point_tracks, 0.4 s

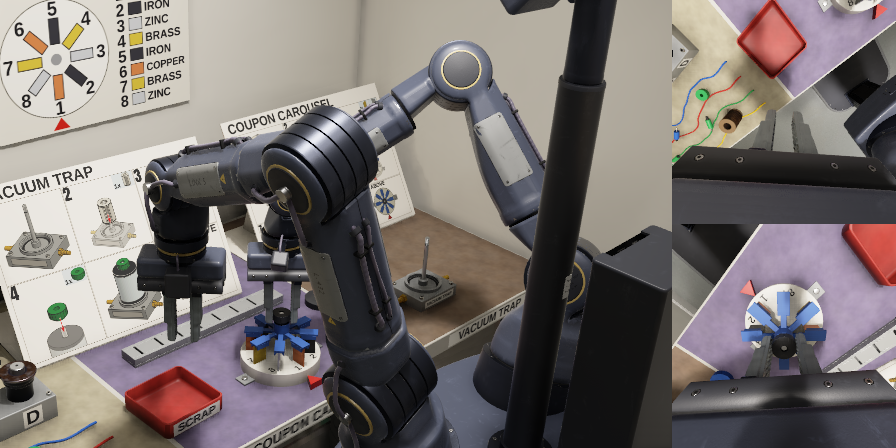R -88 145 1557, -5 90 44, -100 -1 -8, 28. L -207 145 1312, -5 89 45, 100 5 1, 20. Base. Camera 930, 5 -89 -45
0: (282.3, 247.4, 1.504)
1: (295.6, 313.2, 1.559)
2: (265.5, 313.1, 1.555)
10: (180.8, 252.1, 1.259)
11: (197.5, 330.3, 1.313)
12: (168.2, 328.9, 1.312)
base: (0.000, 0.000, 0.000)

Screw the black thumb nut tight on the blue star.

0: (283.1, 247.4, 1.505)
1: (285.6, 315.5, 1.553)
2: (277.5, 310.3, 1.566)
10: (181.1, 251.9, 1.259)
11: (197.6, 330.1, 1.313)
12: (168.4, 328.8, 1.312)
